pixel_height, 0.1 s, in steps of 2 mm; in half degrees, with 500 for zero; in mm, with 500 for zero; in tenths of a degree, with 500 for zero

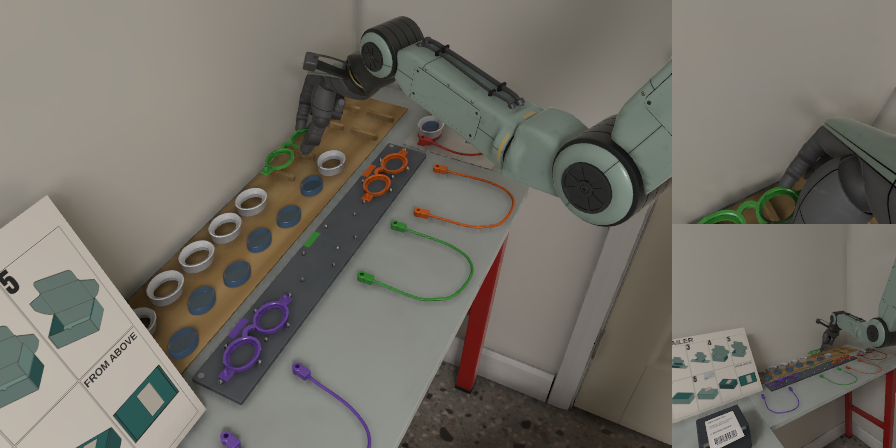R -53 627 938, -38 92 -8, -19 0 98, 25, tips 20 25 149, 20 85 150, 8 53 76, -13 51 67. Base. Camera 1428, 0 66 75, 100 0 0

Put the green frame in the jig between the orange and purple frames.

R305132401500500500485t500510499i501491498m500500500r500499500 B500500500
